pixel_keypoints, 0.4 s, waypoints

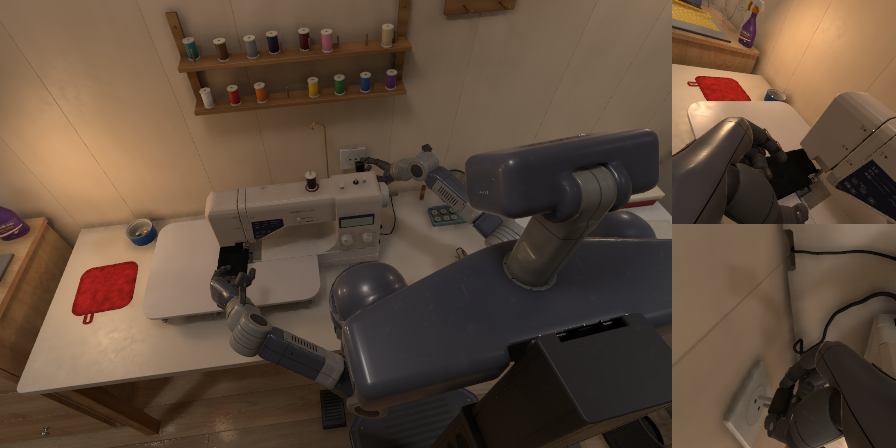R 92 -191 1215, -80 -44 40, 4 62 78, 10, tips 16 28 124, 16 73 125, 6 33 91, -10 66 118, -22 42 51. L -247 119 949, 17 -37 91, 98 11 -14, 32, tips 16 -14 125, 15 -79 126, 7 -44 74, -10 -41 66, -22 -39 59. Base. Camera 1749, -4 -64 -77

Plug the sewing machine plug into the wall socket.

R554433501524407504524415498t501516495i501484496m500500500r500505502l500500500 L381606500414570500393566501t500500500i500500500m500500500r500500500l500500500 B500500500
